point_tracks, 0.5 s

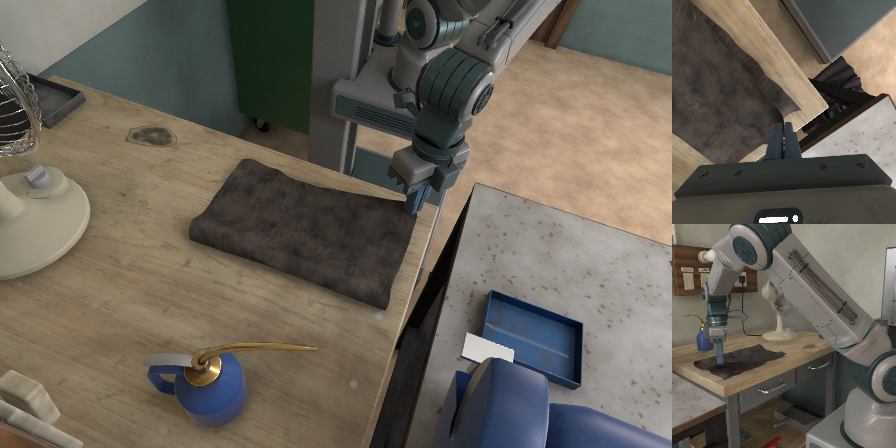R 127 -33 700, -8 61 79, 84 -39 38, 2. Camera 590, 8 -60 -79
0: (432.7, 147.8, 0.605)
1: (408.2, 205.3, 0.696)
2: (418.5, 200.3, 0.704)

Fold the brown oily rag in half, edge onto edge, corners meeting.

0: (443.5, 150.4, 0.603)
1: (416.7, 208.0, 0.693)
2: (428.5, 202.2, 0.703)
